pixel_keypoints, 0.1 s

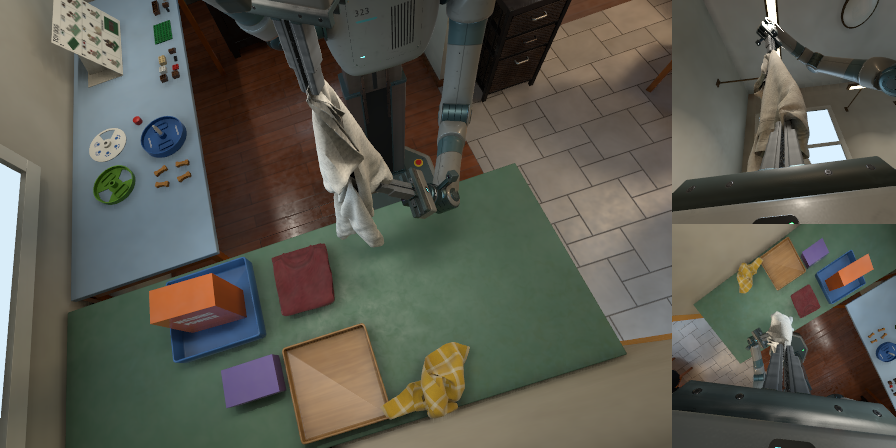R -34 -200 521, 16 38 91, -90 -33 29, 5. L 107 -93 895, -78 -9 -63, -23 -88 41, 3. Base. Camera 1244, -16 -37 -91

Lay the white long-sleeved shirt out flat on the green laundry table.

R436197539472308530454301532 L587442479549431493551443492 B500500500
